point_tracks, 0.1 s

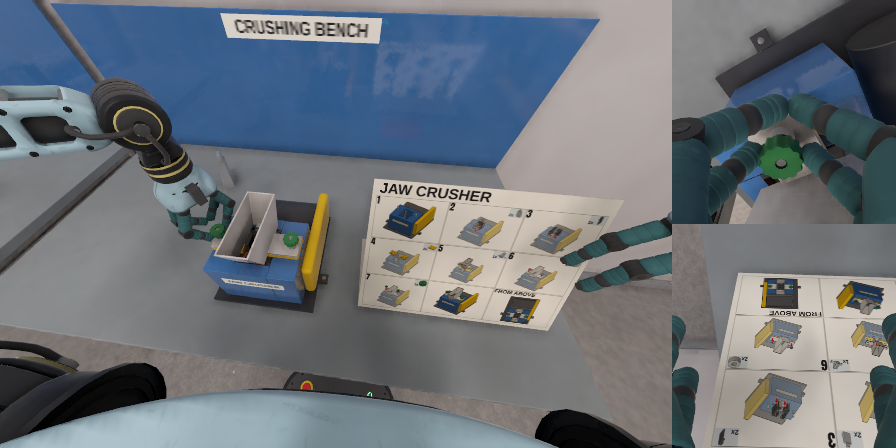R 387 66 290, 0 61 79, -100 -7 5, 112, tips 19 -66 131, 19 66 131, -19 66 131, -19 -66 131. L -250 0 451, 0 61 80, 59 -64 49, 0, tips 19 9 127, 19 -5 125, -19 -21 131, -19 19 130. Camera 541, 0 -61 -79
0: (780.1, 214.7, 0.195)
1: (689.0, 278.0, 0.286)
2: (580.4, 269.7, 0.294)
3: (0.019, -0.066, 0.131)
4: (0.019, 0.066, 0.131)
5: (-0.019, 0.066, 0.131)
6: (-0.019, -0.066, 0.131)
10: (177.5, 177.2, 0.356)
11: (214.9, 219.8, 0.456)
12: (206.4, 226.2, 0.446)
13: (0.019, 0.009, 0.127)
14: (0.019, -0.005, 0.125)
15: (-0.019, -0.021, 0.131)
16: (-0.019, 0.019, 0.130)

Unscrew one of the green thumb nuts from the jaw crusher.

0: (780.6, 214.8, 0.195)
1: (689.1, 278.2, 0.286)
2: (580.5, 269.7, 0.293)
10: (173.4, 179.9, 0.351)
11: (210.5, 221.8, 0.452)
12: (205.0, 229.7, 0.441)
13: (0.019, 0.008, 0.127)
14: (0.019, -0.004, 0.125)
15: (-0.019, -0.003, 0.124)
16: (-0.019, 0.003, 0.124)
